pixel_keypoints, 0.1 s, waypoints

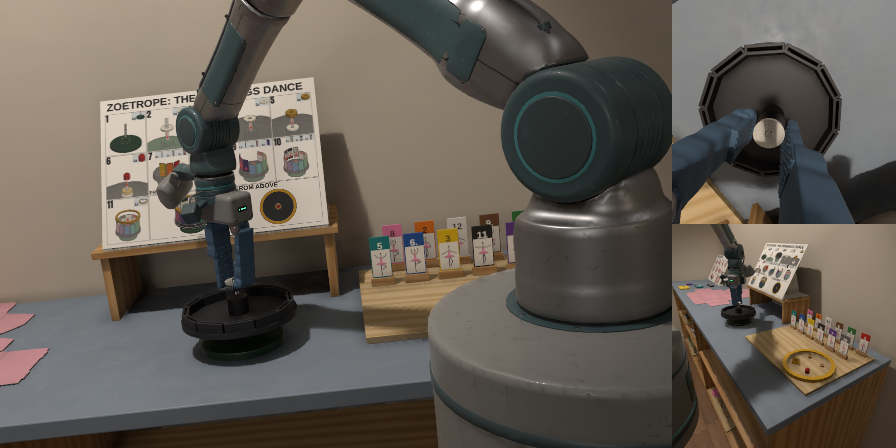R -176 90 1248, 9 96 25, -73 -11 67, 31. Base. Camera 1213, -11 -97 -23

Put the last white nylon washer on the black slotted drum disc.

R388483494402592503384581499 B501501500
